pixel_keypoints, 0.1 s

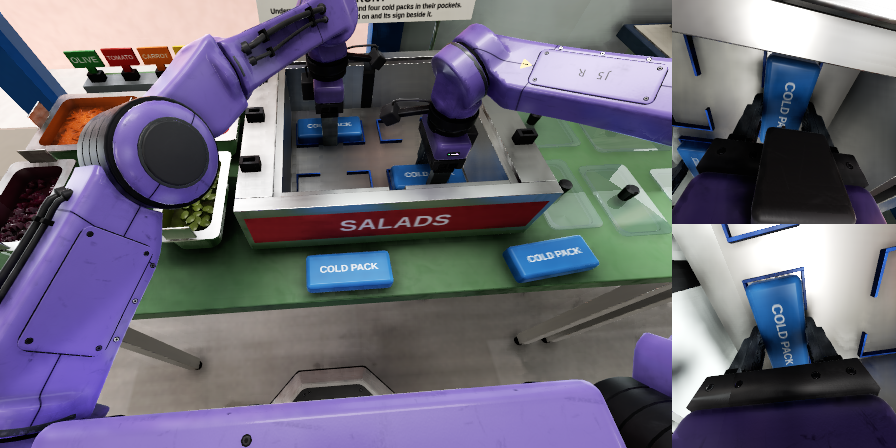R 167 -85 566, 0 53 85, -7 -85 53, 55. L -14 -194 633, 0 53 85, -7 -85 53, 55. Base. Head -4 58. Camera 1237, 0 -53 -85

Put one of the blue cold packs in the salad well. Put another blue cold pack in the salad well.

R610351500596459494584402507 L491274500491335506493380494 E500500
